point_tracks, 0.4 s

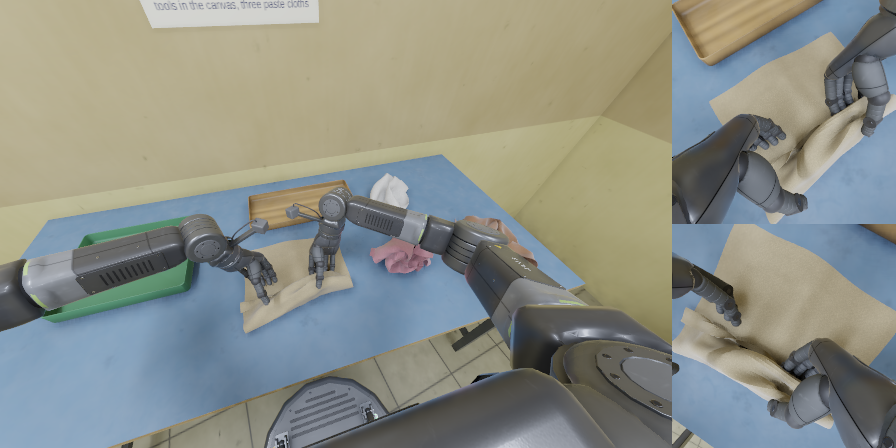R -51 155 616, -3 99 -13, -31 12 94, 24, tips 16 22 125, 22 63 126, 4 61 126, -13 63 121, -28 57 109. L -170 163 582, 39 88 28, 10 26 -96, 80, tips 15 1 124, 21 -94 125, 4 -94 125, -13 -95 121, -28 -95 107. Base. Camera 600, 1 -67 -74
0: (317.7, 236.1, 0.632)
1: (317.8, 281.8, 0.595)
2: (314.0, 279.8, 0.637)
3: (0.016, 0.022, 0.125)
4: (0.022, 0.063, 0.126)
5: (0.004, 0.061, 0.126)
6: (-0.013, 0.063, 0.121)
7: (-0.028, 0.057, 0.109)
10: (244.3, 247.3, 0.548)
11: (264.2, 298.8, 0.534)
12: (271.2, 277.8, 0.630)
13: (0.015, 0.001, 0.124)
14: (0.021, -0.094, 0.125)
15: (0.004, -0.094, 0.125)
16: (-0.013, -0.095, 0.121)
17: (-0.028, -0.095, 0.107)
base: (0.000, 0.000, 0.000)

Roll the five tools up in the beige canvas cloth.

0: (317.8, 236.1, 0.632)
1: (317.2, 281.4, 0.602)
2: (314.7, 280.0, 0.630)
3: (0.015, 0.027, 0.124)
4: (0.021, 0.061, 0.126)
5: (0.004, 0.059, 0.125)
10: (242.2, 248.9, 0.522)
11: (264.9, 299.1, 0.540)
12: (269.8, 270.6, 0.626)
14: (0.021, -0.095, 0.125)
15: (0.004, -0.095, 0.125)
17: (-0.027, -0.096, 0.107)
